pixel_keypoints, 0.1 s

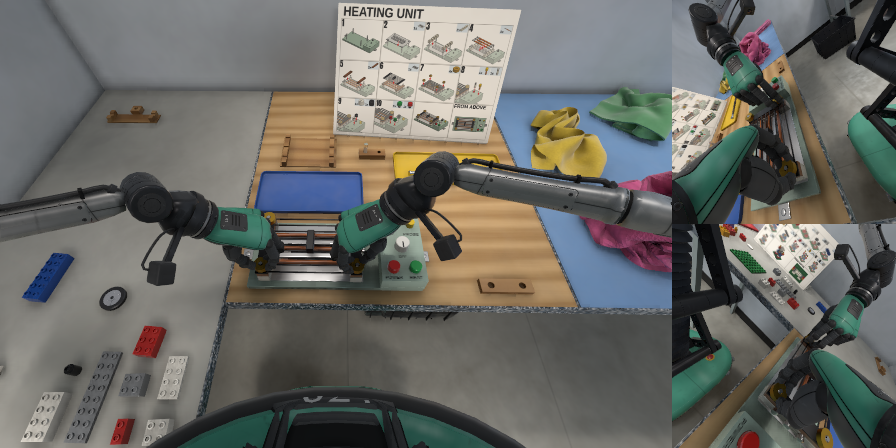R 40 71 558, 1 57 82, -98 16 -10, 8, tips 11 37 122, 24 62 125, 6 57 123, -10 41 58, -21 40 53. L -139 71 557, -1 57 83, -98 15 -12, 11, tips 17 -35 123, 24 -61 125, 6 -59 124, -10 -40 60, -21 -40 54. Base. Head 0 52. Camera 1362, 0 -57 -82

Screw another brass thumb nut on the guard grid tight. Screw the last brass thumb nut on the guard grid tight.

R526504499526560495515557503t505503500i499495499m500501501r500500500l500501499 L408503502418557506429559496t499497500i499502500m501501500r500499498l500500499 B500500500
